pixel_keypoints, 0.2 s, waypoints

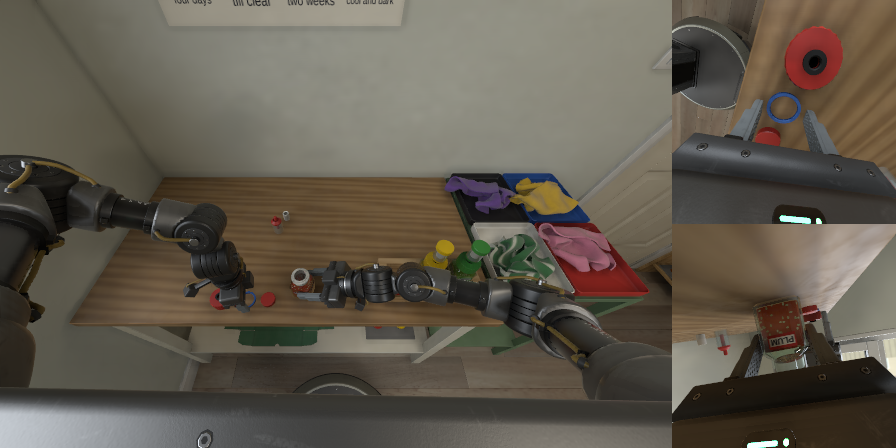R -82 166 674, -88 12 46, -21 77 -60, 58. L -252 203 678, 1 62 79, -20 -77 60, 57. Base. Camera 680, 0 -62 -79

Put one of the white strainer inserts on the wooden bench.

R508588500472573494466605506 L392568455408580462408621460 B500500500
